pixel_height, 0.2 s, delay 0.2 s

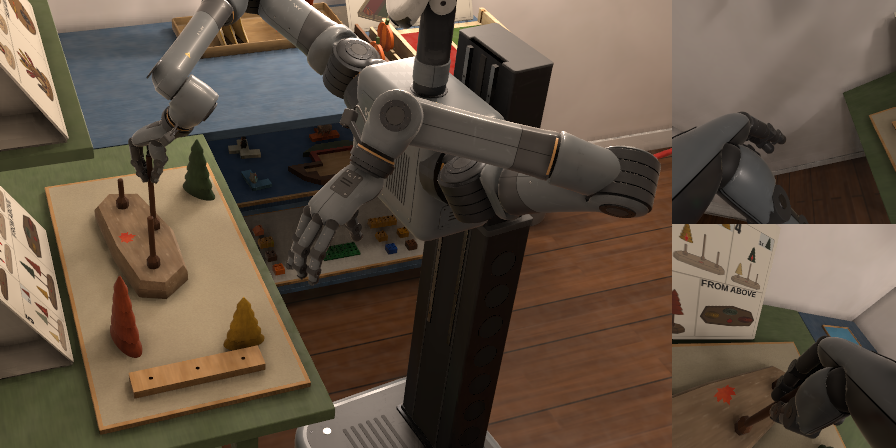R -318 1112 1647, 0 100 -2, -88 1 47, 1, tips 17 38 123, 24 55 125, 6 56 124, -14 43 56. L 33 880 1130, 0 100 0, 72 0 69, 96, tips 17 13 122, 29 -106 123, 6 -107 125, -18 -107 121. Camera 1297, 3 59 80, 100 -5 0

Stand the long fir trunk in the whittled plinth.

R149175182500603499499t502520492i499491496m500492496r500500500 L326248417500500500500
